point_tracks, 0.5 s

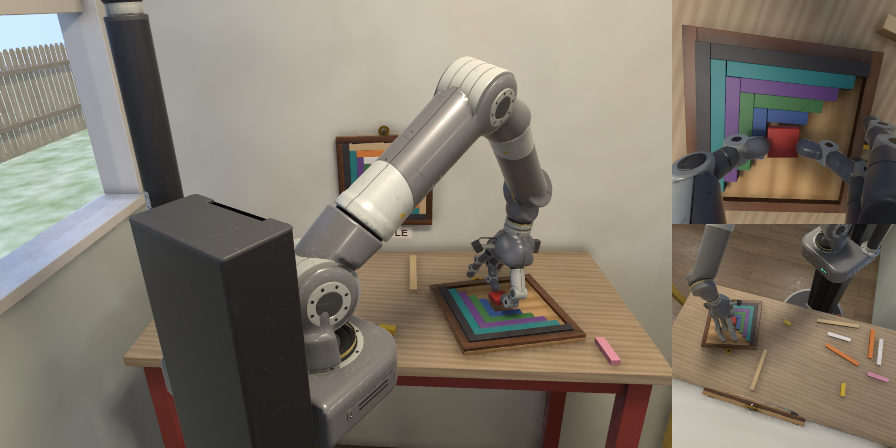R 397 173 1218, -8 90 42, -15 -43 89, 31, tips 0 -30 158, 30 107 170, 0 25 160, -30 105 170. Base. Camera 1573, -6 -91 -40
0: (510.0, 251.0, 1.167)
1: (503.3, 300.4, 1.195)
2: (493.9, 288.5, 1.241)
3: (0.000, -0.030, 0.158)
4: (0.030, 0.107, 0.170)
5: (0.000, 0.025, 0.160)
6: (-0.030, 0.105, 0.170)
base: (0.000, 0.000, 0.000)

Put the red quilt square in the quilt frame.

0: (512.3, 251.5, 1.167)
1: (504.0, 298.9, 1.203)
2: (497.9, 290.3, 1.235)
3: (0.000, -0.027, 0.157)
4: (0.030, 0.106, 0.170)
5: (0.000, 0.022, 0.158)
